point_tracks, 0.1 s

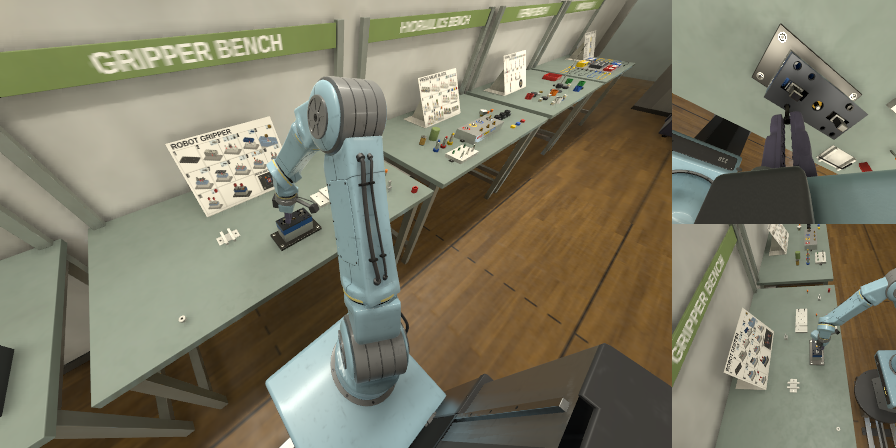R -163 -17 765, -10 68 73, 9 -73 68, 7. Base. Camera 665, 0 -68 -73
0: (285.4, 190.6, 0.677)
1: (286.5, 220.8, 0.756)
2: (288.3, 215.2, 0.774)
base: (0.000, 0.000, 0.000)

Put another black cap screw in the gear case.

0: (285.6, 191.9, 0.681)
1: (287.0, 221.2, 0.762)
2: (288.3, 217.0, 0.776)
